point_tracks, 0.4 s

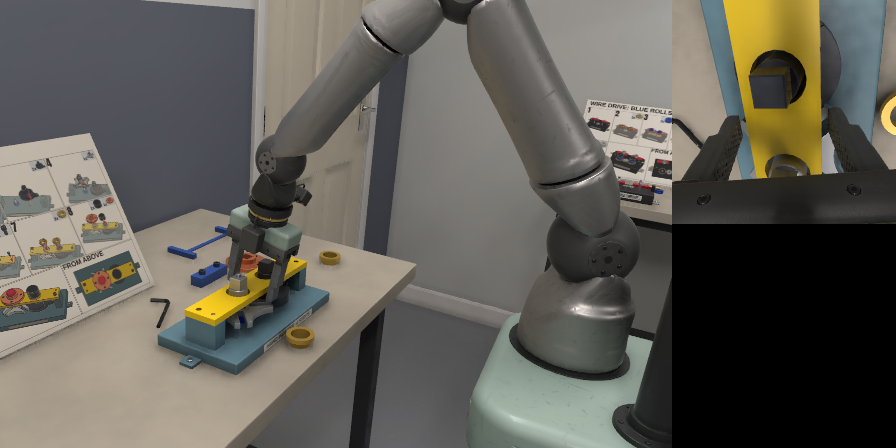R -138 98 983, -25 88 40, 86 39 -34, 68. Camera 1360, 8 -94 -33
0: (266.4, 218.3, 0.935)
1: (230.9, 271.0, 0.998)
2: (273.7, 293.7, 0.968)

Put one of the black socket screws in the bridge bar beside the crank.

0: (267.9, 190.4, 0.920)
1: (231.4, 246.3, 0.982)
2: (276.0, 267.7, 0.954)
